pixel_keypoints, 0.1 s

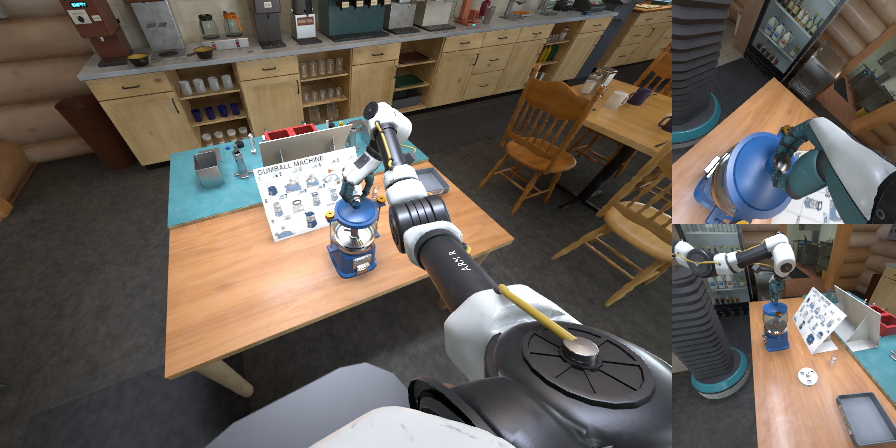R 63 -76 767, 0 67 74, -89 33 -30, 23, tips 15 27 124, 23 65 125, 6 65 125, -10 43 56, -22 42 51. Base. Head -25 48. Camera 838, 0 -67 -75

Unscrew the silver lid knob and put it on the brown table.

R523411500524459496516463503t501508498i500496499m500497499r500500500l500500500 B500500500 E501500
